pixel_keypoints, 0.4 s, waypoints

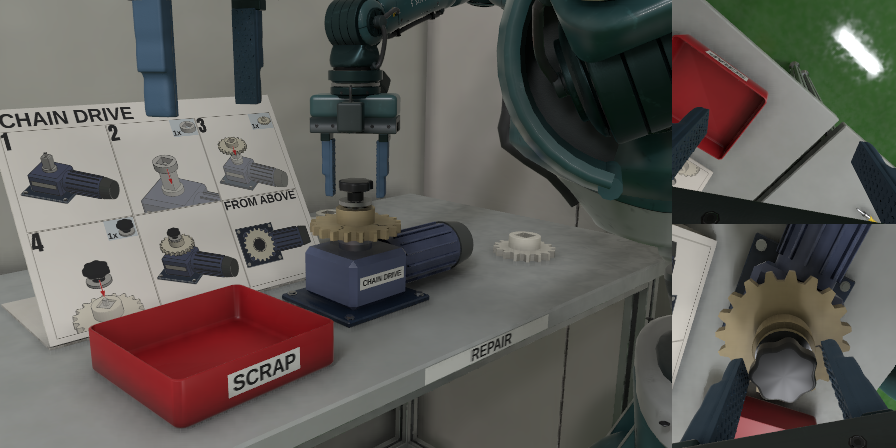R 26 -49 906, 1 97 24, 98 4 -19, 56. L -94 -97 507, 1 97 25, -36 23 -90, 110. Base. Camera 1183, -1 -97 -25

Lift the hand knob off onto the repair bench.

R518306500492440507546446492 L364096500 B500500500
